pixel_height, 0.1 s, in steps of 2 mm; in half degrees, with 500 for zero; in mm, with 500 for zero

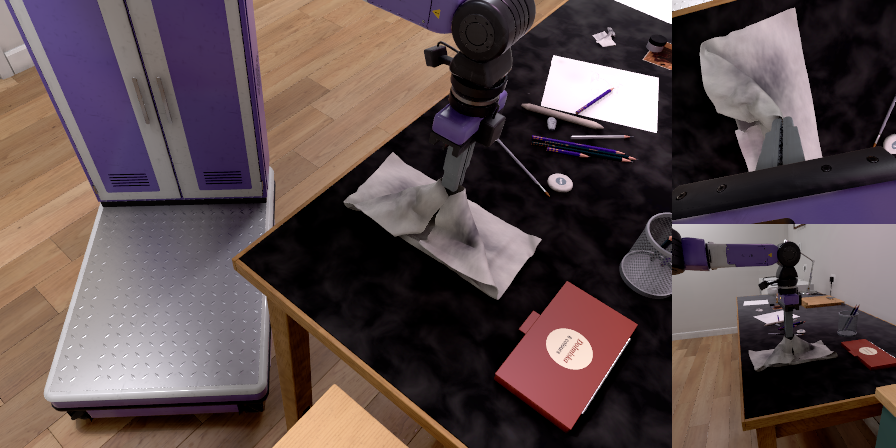R 184 605 596, -1 100 0, 66 1 75, 2. Camera 1436, 1 77 64, 100 -1 0

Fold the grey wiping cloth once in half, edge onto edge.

R453187402500500499499
